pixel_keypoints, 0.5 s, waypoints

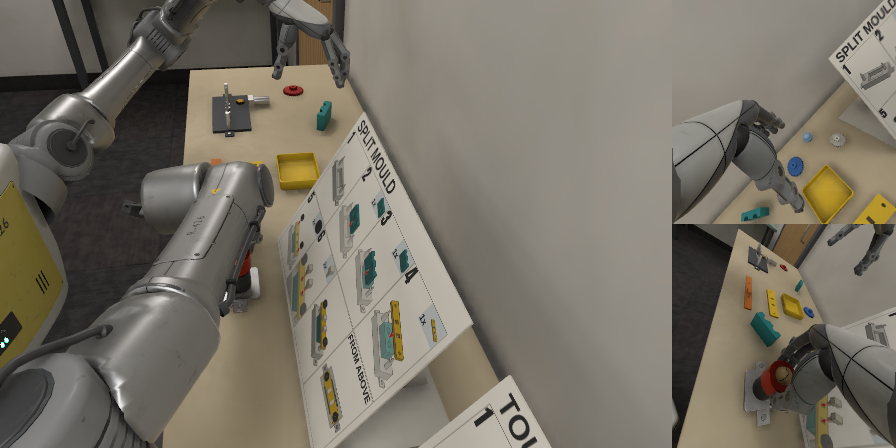R -164 53 762, -2 75 66, 32 -62 71, 45, tips 13 19 134, 26 81 135, 7 80 136, -11 46 60. L -53 -279 888, -4 75 66, -100 -8 3, 104, tips 9 10 133, 25 -112 135, 7 -113 135, -11 -113 131. Camera 625, 4 -75 -66

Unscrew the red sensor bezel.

R389461500388570494409524504t499493500i500506500m500507500r500499502 L471181500439276500504283500
